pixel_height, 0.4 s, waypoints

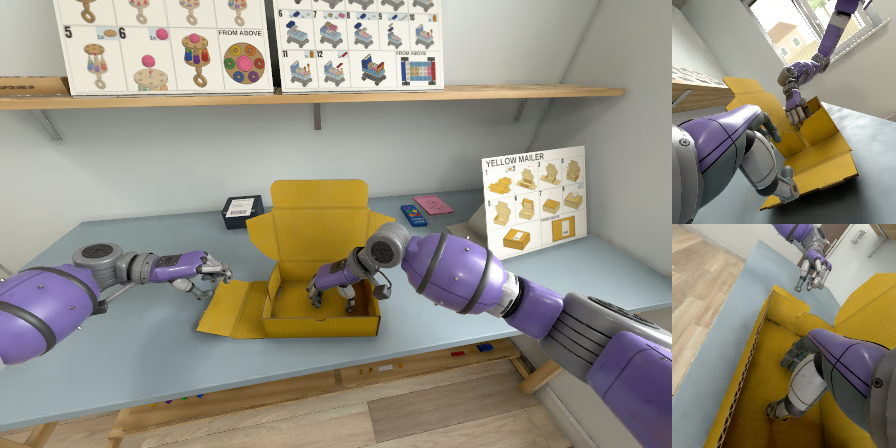R -10 461 321, 0 100 0, -98 0 22, 58, tips 14 8 124, 21 80 125, 4 81 125, -13 83 121. L -259 416 332, 57 82 11, -80 58 -16, 26, tips 16 -19 107, 16 -75 107, 6 -44 75, -10 -40 66. Base. Head -6 35. Camera 478, 0 58 82, 100 0 0

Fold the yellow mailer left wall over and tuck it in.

R331307005499500498499t500504501i500504501m500501501r500500500 L218301010493500533499t500499499i500500500m500500500r500500500 B500500500
